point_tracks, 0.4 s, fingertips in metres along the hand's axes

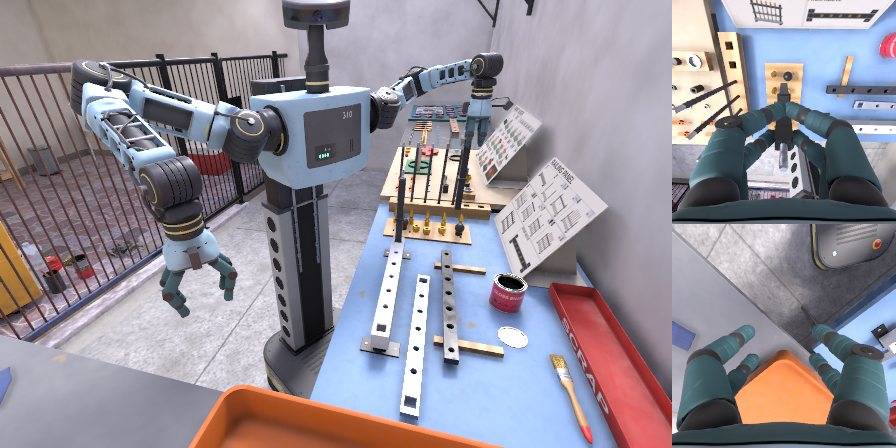R -240 131 592, 3 88 47, 86 -26 43, 59, tips 19 -38 131, 19 37 131, -19 37 131, -19 -37 131. L 442 -262 1041, 4 88 48, -26 47 -84, 0, tips 19 7 128, 19 -4 127, -19 -15 130, -19 15 130. Base. Camera 618, -3 -88 -47
0: (187.2, 238.4, 0.535)
1: (180.3, 303.0, 0.575)
2: (225.3, 287.3, 0.609)
3 thumb: (0.019, -0.038, 0.131)
4 index: (0.019, 0.037, 0.131)
5 middle: (-0.019, 0.037, 0.131)
6 ring: (-0.019, -0.037, 0.131)
10: (479.4, 101.7, 0.984)
11: (473.2, 142.0, 1.033)
12: (472.6, 140.4, 1.050)
13 thumb: (0.019, 0.007, 0.128)
14 index: (0.019, -0.004, 0.127)
15 middle: (-0.019, -0.015, 0.130)
16 ring: (-0.019, 0.015, 0.130)
base: (0.000, 0.000, 0.000)

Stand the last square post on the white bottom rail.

0: (187.2, 238.4, 0.535)
1: (180.3, 303.0, 0.575)
2: (225.4, 287.2, 0.609)
4 index: (0.019, 0.038, 0.131)
5 middle: (-0.019, 0.038, 0.131)
6 ring: (-0.019, -0.038, 0.131)
10: (462.9, 107.9, 0.889)
11: (456.7, 152.1, 0.937)
12: (456.3, 150.2, 0.954)
13 thumb: (0.019, -0.001, 0.124)
14 index: (0.019, 0.008, 0.120)
15 middle: (-0.019, 0.008, 0.119)
16 ring: (-0.019, -0.009, 0.119)
